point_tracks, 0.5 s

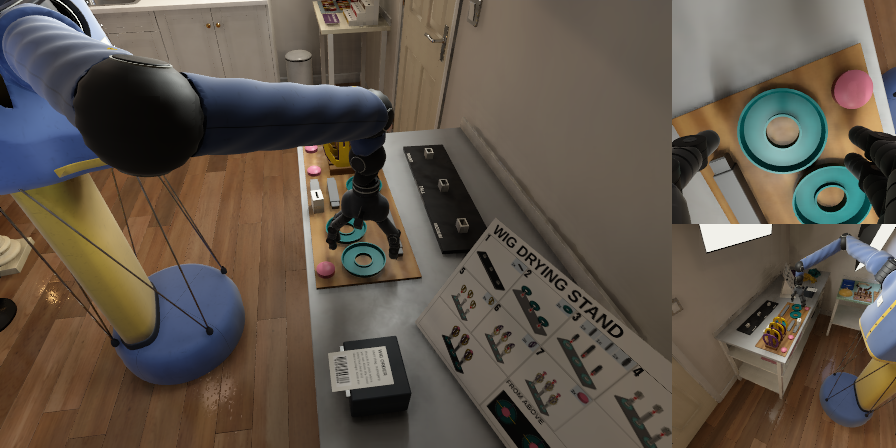R 69 55 951, 2 74 68, -95 -20 24, 132, tips 0 -78 177, 15 76 178, -15 76 178. Base. Camera 1556, -2 -74 -68
0: (363.9, 208.7, 0.870)
1: (391.8, 251.2, 0.932)
2: (334.0, 238.4, 0.969)
3: (0.000, -0.078, 0.177)
4: (0.015, 0.076, 0.178)
5: (-0.015, 0.076, 0.178)
base: (0.000, 0.000, 0.000)

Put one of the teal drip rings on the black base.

0: (363.6, 212.1, 0.874)
1: (391.6, 254.2, 0.936)
2: (333.9, 241.4, 0.974)
